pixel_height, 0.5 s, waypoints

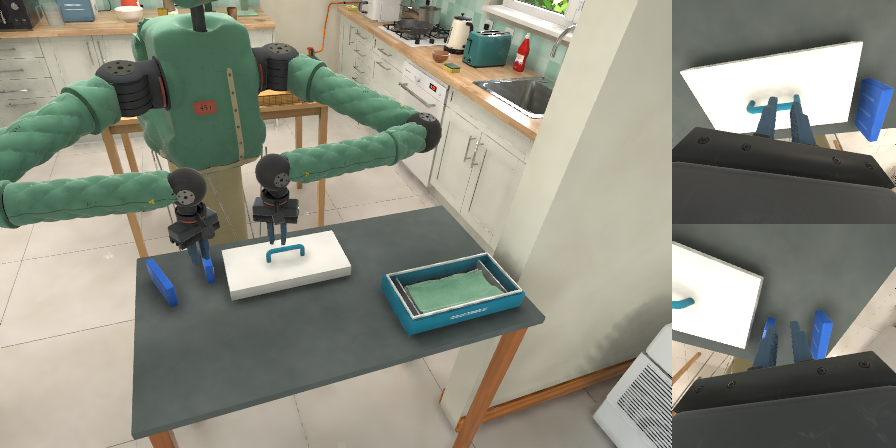R -308 734 800, 1 100 0, -61 0 -80, 20. L -123 735 884, 1 100 0, -100 1 4, 20. Base. Camera 876, 3 61 79, 100 -4 0

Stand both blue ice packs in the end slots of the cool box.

R154256126500523500500 L223231143500465500500 B500500501
